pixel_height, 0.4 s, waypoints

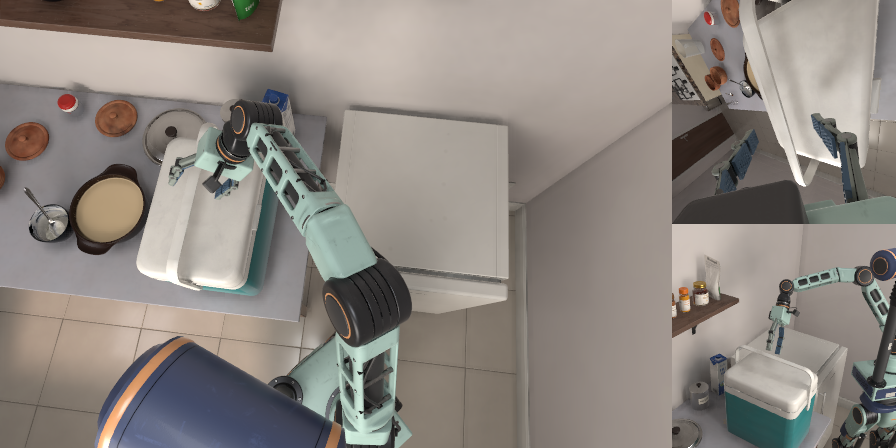R -305 797 314, -61 79 -9, 79 60 -10, 90. Camera 1157, 0 96 27, 100 0 0

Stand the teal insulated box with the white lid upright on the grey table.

R206175402498500499500
